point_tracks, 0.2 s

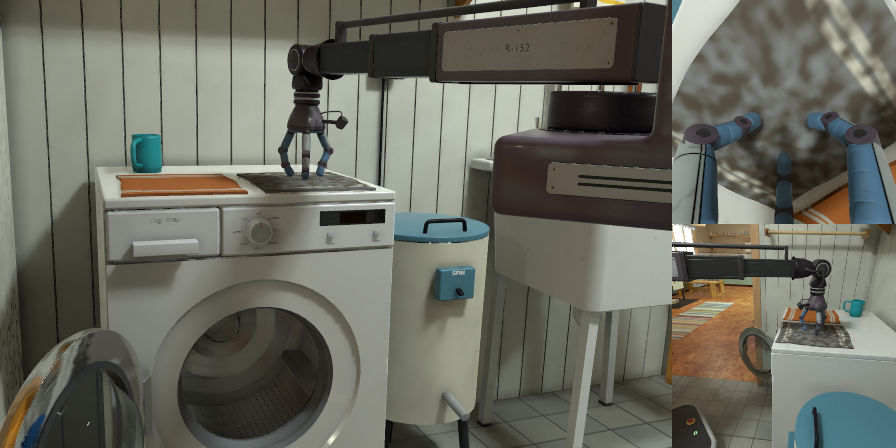R -71 -121 1556, -3 98 19, -83 8 -55, 60, tips 0 -38 146, 32 19 147, -32 19 147. Camera 1052, 3 -98 -19
0: (305.3, 117.2, 1.533)
1: (318.8, 169.6, 1.578)
2: (289.0, 170.9, 1.534)
3: (0.000, -0.038, 0.146)
4: (0.032, 0.019, 0.147)
5: (-0.032, 0.019, 0.147)

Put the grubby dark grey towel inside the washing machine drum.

0: (305.3, 120.4, 1.534)
1: (318.9, 172.7, 1.579)
2: (288.9, 174.0, 1.535)
3: (0.000, -0.039, 0.147)
4: (0.033, 0.019, 0.147)
5: (-0.033, 0.019, 0.147)
